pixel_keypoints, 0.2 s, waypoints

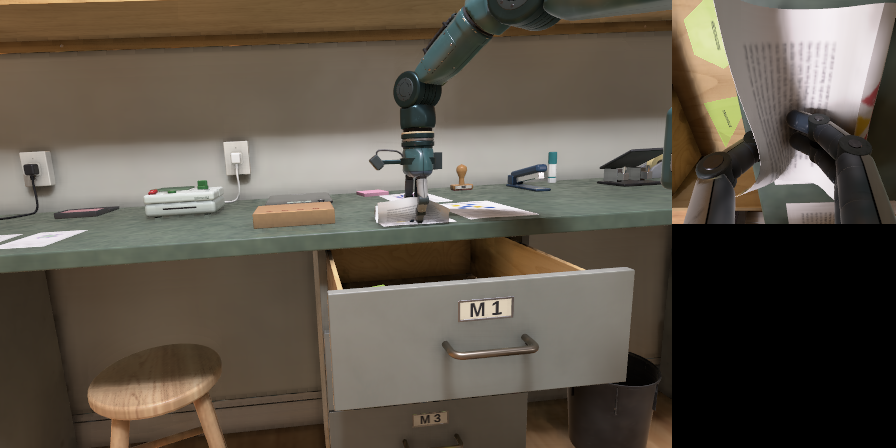R 155 -16 789, 3 99 14, -7 -14 99, 4, tips 0 -9 122, 10 8 122, -10 10 122. Camera 336, -5 -98 -18

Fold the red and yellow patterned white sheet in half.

R582392490583490496579486503t500500500i500501500m500502501
